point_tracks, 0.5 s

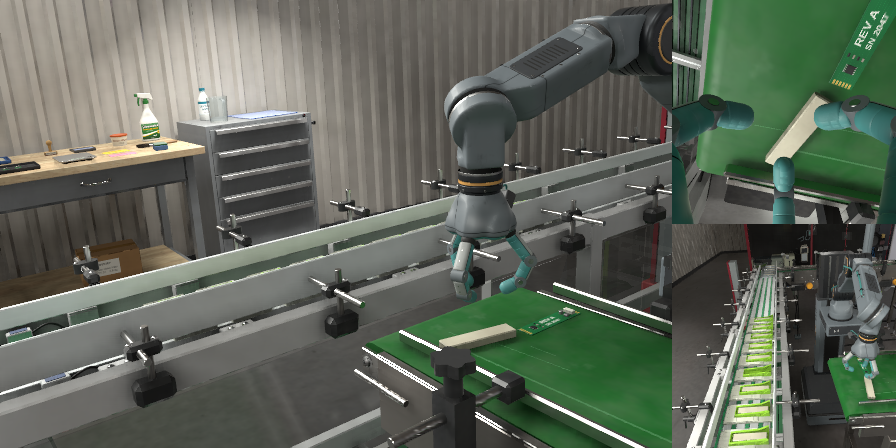R 207 97 901, 7 96 28, 38 23 -89, 51, tips 0 -33 135, 29 17 134, -29 17 134. Camera 409, -7 -96 -27
0: (479.5, 209.9, 0.868)
1: (466.2, 283.3, 0.932)
2: (495.4, 299.5, 0.869)
3: (0.000, -0.033, 0.135)
4: (0.029, 0.017, 0.134)
5: (-0.029, 0.017, 0.134)

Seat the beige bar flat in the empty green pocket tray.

0: (476.2, 235.9, 0.821)
1: (462.9, 311.4, 0.886)
2: (492.9, 330.7, 0.822)
3: (0.000, -0.033, 0.134)
